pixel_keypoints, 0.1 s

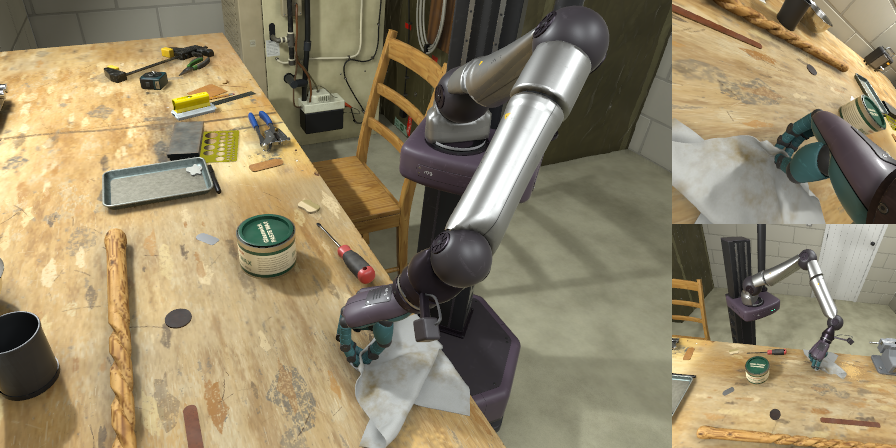R 43 202 799, -2 82 58, -97 -16 20, 0, tips 16 44 122, 24 55 124, 6 54 124, -10 42 56, -22 42 52. Camera 1439, 1 -82 -57

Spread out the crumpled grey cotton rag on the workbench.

R531610500t501510496i499494498m500496498r499500500l500500500
